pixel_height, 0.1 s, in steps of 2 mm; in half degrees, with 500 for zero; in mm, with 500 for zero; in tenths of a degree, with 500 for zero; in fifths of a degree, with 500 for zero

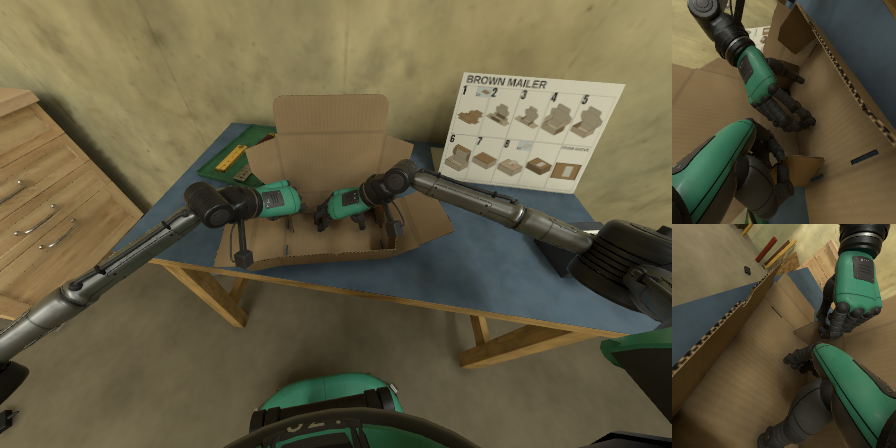R 22 462 369, -2 98 22, -100 -2 -2, 96, tips 14 -10 123, 21 102 125, 4 103 125, -12 103 122, -28 100 105. L -107 422 381, -5 84 54, -94 15 -31, 0, tips 16 -38 105, 19 -52 108, 7 -45 63, -10 -43 56, -22 -42 50. Base. Head -9 43. Camera 1277, 2 77 63, 100 -2 0

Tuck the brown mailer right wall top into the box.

R340231396498500499487t505505501i502496502m500500500r500500499l500501499 L290214421499500500500t504481489i505520484m500500500r500501500l501500500 B500500500
